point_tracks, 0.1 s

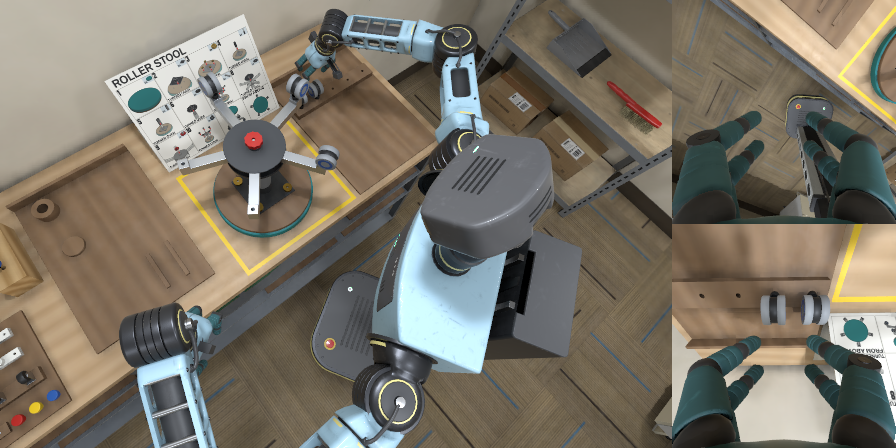R -73 -478 1156, -31 6 95, -77 56 -29, 46, tips 18 -31 130, 19 31 131, -19 31 131, -19 -31 131. L -248 218 684, -9 35 93, 29 -88 36, 45, tips 18 30 131, 19 -31 131, -19 -31 131, -19 31 131. Base. Camera 1861, 9 -35 -93
0: (322.1, 47.9, 1.042)
1: (319.9, 62.6, 1.165)
2: (302.7, 72.3, 1.146)
3: (0.018, -0.031, 0.130)
4: (0.019, 0.031, 0.131)
5: (-0.019, 0.031, 0.131)
6: (-0.019, -0.031, 0.131)
10: (179.3, 338.4, 0.572)
11: (206.3, 325.1, 0.696)
12: (191.1, 360.9, 0.672)
13: (0.018, 0.030, 0.131)
14: (0.019, -0.031, 0.131)
15: (-0.019, -0.031, 0.131)
16: (-0.019, 0.031, 0.131)
base: (0.000, 0.000, 0.000)

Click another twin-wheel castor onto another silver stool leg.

0: (325.9, 57.1, 1.086)
1: (323.4, 70.4, 1.209)
2: (306.9, 79.7, 1.190)
3: (0.018, -0.032, 0.131)
5: (-0.019, 0.033, 0.131)
6: (-0.019, -0.032, 0.131)
10: (179.1, 338.4, 0.572)
11: (206.2, 325.3, 0.696)
12: (191.0, 360.8, 0.673)
13: (0.019, 0.030, 0.131)
15: (-0.019, -0.030, 0.131)
